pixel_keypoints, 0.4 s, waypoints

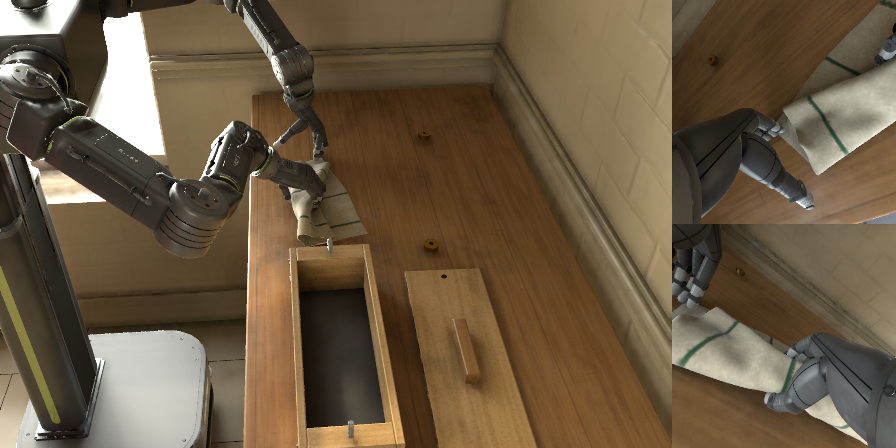R -65 -55 1473, 16 67 72, 99 -16 -7, 37, tips 13 14 104, 18 65 105, 3 62 105, -11 59 102, -23 61 92. L -84 -163 1584, -46 73 50, -86 -23 -46, 81, tips 13 11 103, 18 -86 105, 3 -90 105, -10 -90 102, -23 -87 86. Base. Camera 893, 0 -78 -62

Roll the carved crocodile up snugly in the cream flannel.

R456394500458461500477457500t500508499i500495499m500500500r500499500l500499500 L486325502441382501481401502t500500500i500497499m500500500r500500501l500499500 B500500500
